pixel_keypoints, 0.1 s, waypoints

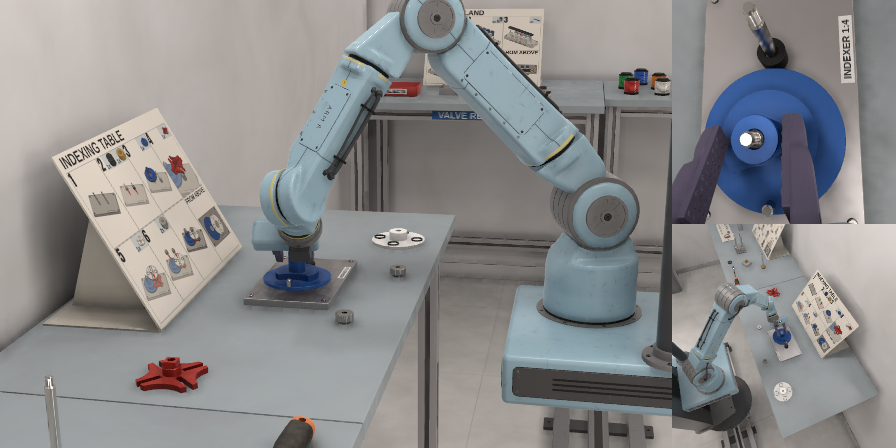R -47 49 1710, 7 47 88, 100 0 -8, 38. Base. Camera 1387, -2 -96 -28

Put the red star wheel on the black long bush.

R461483492451536492486536492 B500500500
